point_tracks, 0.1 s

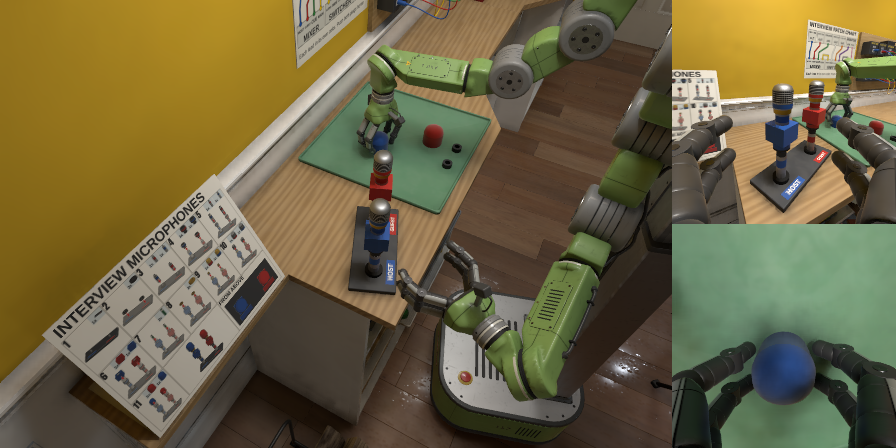R 125 -242 1411, 0 65 76, -80 45 -39, 53, tips 18 -34 146, 18 35 146, -18 35 146, -18 -35 147. L 174 81 908, -55 -64 54, 84 -41 36, 100, tips 19 58 147, 18 -58 146, -18 -58 147, -18 58 147. Base. Camera 946, 0 -65 -76
0: (380.6, 106.5, 1.319)
1: (387.0, 136.0, 1.425)
2: (367.8, 145.5, 1.396)
3: (0.018, -0.034, 0.146)
4: (0.018, 0.035, 0.146)
5: (-0.018, 0.035, 0.146)
6: (-0.018, -0.035, 0.147)
10: (471.3, 312.3, 0.843)
11: (450.5, 251.7, 0.930)
12: (401.8, 280.1, 0.886)
13: (0.019, 0.058, 0.147)
14: (0.018, -0.058, 0.146)
15: (-0.018, -0.058, 0.147)
16: (-0.018, 0.058, 0.147)
base: (0.000, 0.000, 0.000)

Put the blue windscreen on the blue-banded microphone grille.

0: (380.6, 106.6, 1.320)
1: (386.0, 136.5, 1.423)
2: (368.9, 144.9, 1.398)
3: (0.018, -0.031, 0.146)
4: (0.018, 0.031, 0.146)
5: (-0.018, 0.031, 0.146)
6: (-0.018, -0.030, 0.147)
10: (471.3, 312.2, 0.843)
11: (450.5, 251.7, 0.930)
12: (401.8, 280.1, 0.886)
14: (0.018, -0.058, 0.147)
15: (-0.018, -0.059, 0.147)
